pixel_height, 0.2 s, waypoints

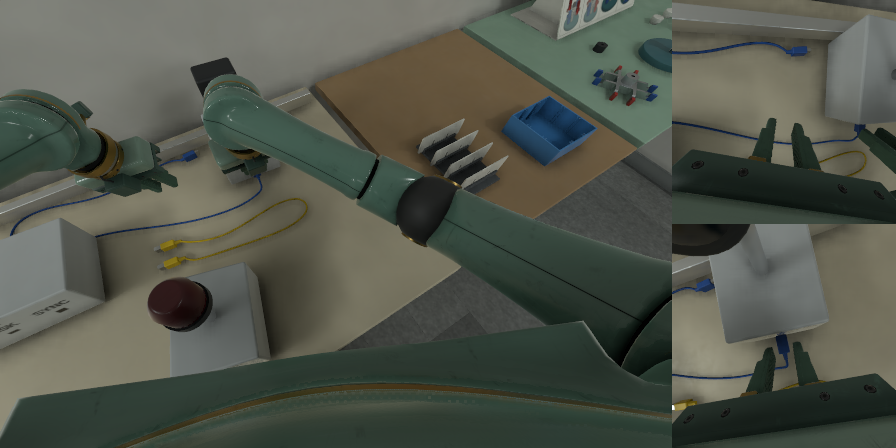R -168 444 376, -17 92 35, 89 -1 45, 26. L -332 430 320, 10 94 33, 95 -19 24, 23. Base. Camera 513, 0 88 47, 100 0 0

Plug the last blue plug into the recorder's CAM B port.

R253151109500499500500 L160177088497515503500 B500500500
